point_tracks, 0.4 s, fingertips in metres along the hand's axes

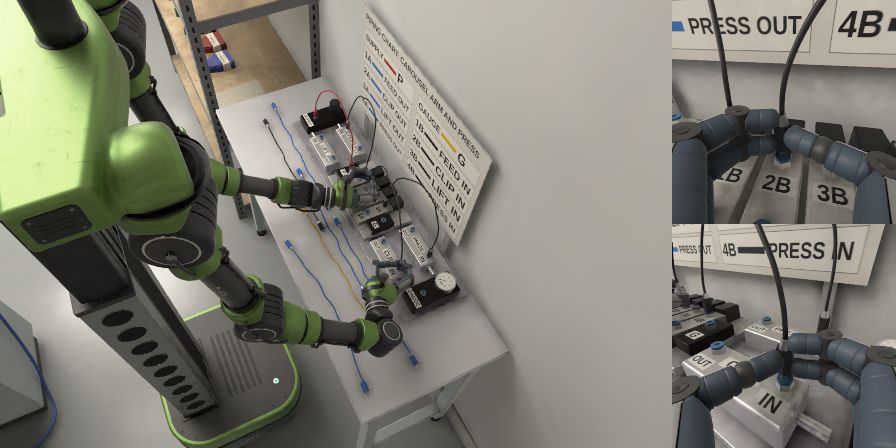R 176 103 1395, 54 -66 52, 84 39 -37, 3, tips 0 -9 127, 12 12 131, -12 11 132. L 115 -136 1548, 80 -45 41, 59 73 -35, 3, tips 0 9 127, 12 -12 131, -12 -11 132. Base. Camera 2105, 0 -54 -84
0: (378.0, 293.1, 1.332)
1: (396.3, 259.1, 1.400)
2: (403.9, 262.7, 1.391)
3 thumb: (0.000, -0.009, 0.127)
4 index: (0.012, 0.012, 0.131)
5 middle: (-0.012, 0.011, 0.132)
10: (341.6, 194.9, 1.499)
11: (375.5, 180.5, 1.544)
12: (370.7, 175.1, 1.552)
13 thumb: (0.000, 0.009, 0.127)
14 index: (0.012, -0.012, 0.131)
15 middle: (-0.012, -0.011, 0.132)
base: (0.000, 0.000, 0.000)

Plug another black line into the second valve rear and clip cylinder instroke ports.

0: (377.5, 295.4, 1.344)
1: (396.1, 261.8, 1.410)
2: (402.6, 264.9, 1.403)
3 thumb: (0.000, 0.004, 0.118)
4 index: (0.012, -0.002, 0.122)
5 middle: (-0.012, -0.003, 0.123)
10: (340.7, 197.9, 1.511)
11: (374.0, 183.3, 1.557)
12: (369.9, 178.7, 1.564)
13 thumb: (0.000, -0.006, 0.117)
14 index: (0.012, 0.003, 0.122)
15 middle: (-0.012, 0.005, 0.121)
